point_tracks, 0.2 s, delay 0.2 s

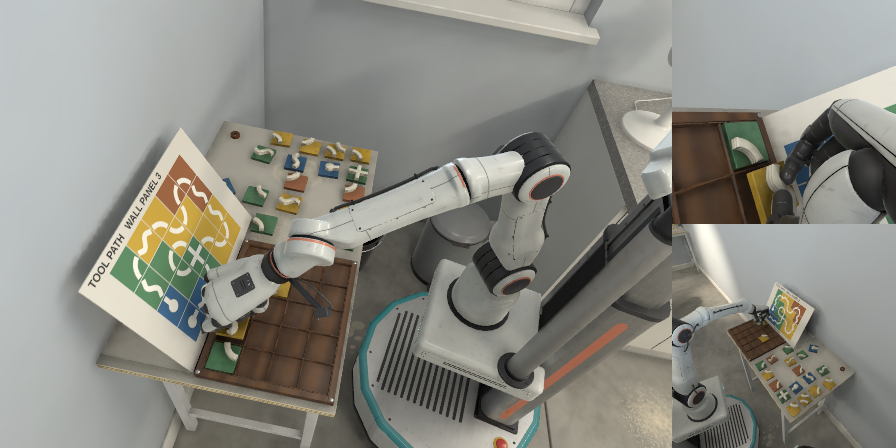R -220 202 954, -28 44 85, -86 28 -43, 0, tips 24 51 155, 26 79 157, 9 64 89, -14 61 80, -31 60 72. Base. Camera 930, 11 -63 -77
0: (235.7, 302.8, 0.851)
1: (234.7, 317.5, 0.958)
2: (225.6, 321.1, 0.949)
3: (0.024, 0.051, 0.155)
4: (0.026, 0.079, 0.157)
5: (0.009, 0.064, 0.089)
6: (-0.014, 0.061, 0.080)
7: (-0.031, 0.060, 0.072)
base: (0.000, 0.000, 0.000)

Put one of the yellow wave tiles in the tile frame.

0: (234.8, 304.6, 0.862)
1: (235.2, 320.7, 0.968)
2: (226.0, 324.0, 0.959)
3: (0.025, 0.058, 0.151)
4: (0.027, 0.072, 0.153)
6: (-0.014, 0.060, 0.080)
